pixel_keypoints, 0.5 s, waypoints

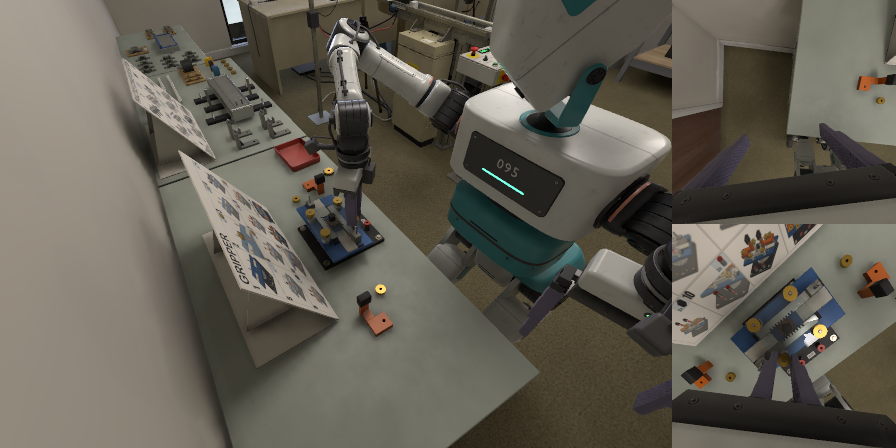R 43 -17 771, 5 68 73, 32 -70 64, 23. L 324 180 418, 5 68 73, -70 -50 51, 128. Base. Camera 651, -5 -68 -73

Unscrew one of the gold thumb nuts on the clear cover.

R516430500519491511514485489 L802639500 B500500500
